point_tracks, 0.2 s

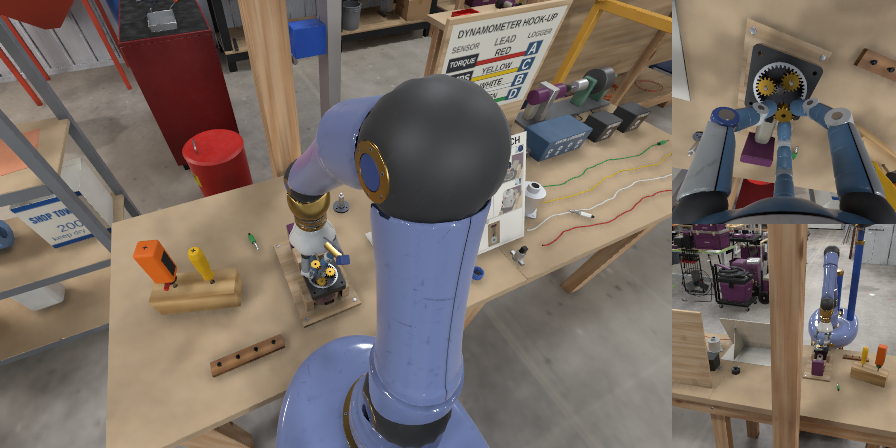R -47 89 709, 0 64 77, -98 16 -13, 19, tips 0 -18 146, 15 8 146, -15 9 146. Base. Camera 733, 0 -64 -77
0: (311.0, 229.1, 0.617)
1: (322.8, 261.0, 0.712)
2: (305.5, 264.1, 0.707)
3: (0.000, -0.018, 0.146)
4: (0.015, 0.008, 0.146)
5: (-0.015, 0.009, 0.146)
base: (0.000, 0.000, 0.000)

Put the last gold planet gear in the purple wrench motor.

0: (310.9, 228.9, 0.617)
1: (319.6, 261.5, 0.711)
2: (308.7, 263.4, 0.708)
3: (0.000, -0.010, 0.143)
4: (0.004, 0.003, 0.140)
5: (-0.005, 0.004, 0.141)
